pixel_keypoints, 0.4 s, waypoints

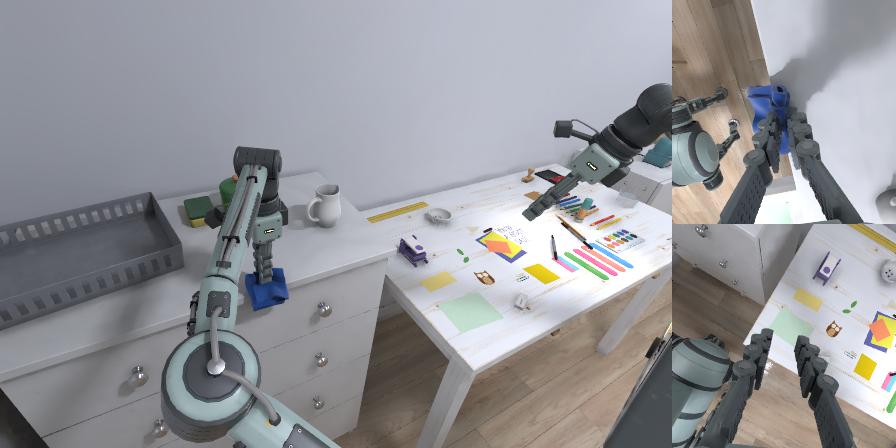R 399 -32 719, -35 58 74, 68 -38 63, 28. L -145 96 725, -9 79 60, -48 -56 67, 8. Camera 542, 6 -82 -57

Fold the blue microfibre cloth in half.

R751412500 L412468594411526590414536599
